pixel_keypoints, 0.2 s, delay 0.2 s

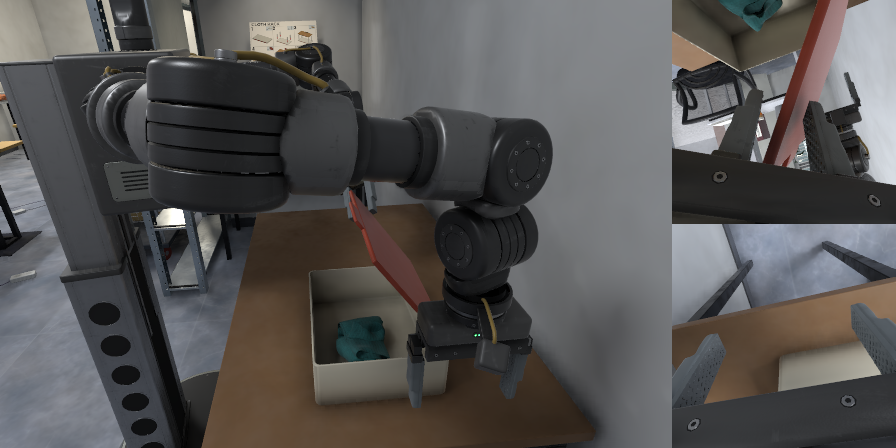R 153 201 474, 3 90 42, -100 7 -7, 104. L 52 -26 784, 10 86 -49, 84 -33 -42, 35. Base. Camera 546, -3 -90 -43

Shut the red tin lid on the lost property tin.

R636627499673738500574753500 L501437511516498502496517521 B500500500
